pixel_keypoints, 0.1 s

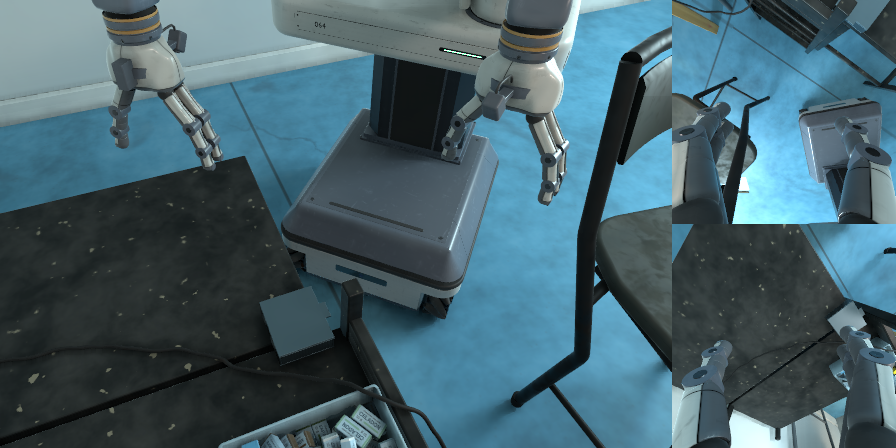R -231 -106 670, -1 75 66, 95 20 -22, 122, tips 0 -69 148, 12 70 148, -12 70 148. L 202 -70 620, 2 75 67, -78 -41 48, 117, tips 0 67 147, 12 -67 148, -12 -67 148. Camera 668, 1 -69 -73

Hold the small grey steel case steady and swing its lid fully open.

R330273528304394510395409519t500507502i500494502m500494502 L646296529596405523668466498t500492499i500509499m500509499
